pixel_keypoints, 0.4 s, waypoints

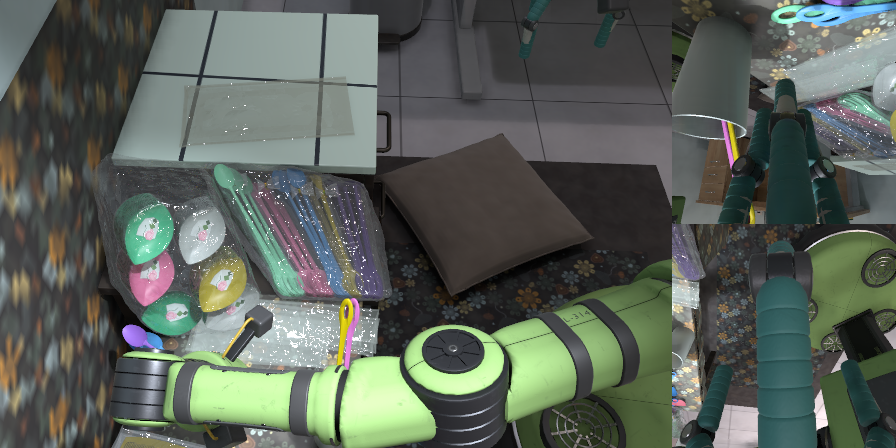R 274 -237 807, 0 61 79, 74 -53 41, 102. L -98 213 800, 33 26 91, -94 -3 35, 20. Camera 888, 0 -61 -79

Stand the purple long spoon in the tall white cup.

R741112500683252499742191501 L374710584386747563410769564
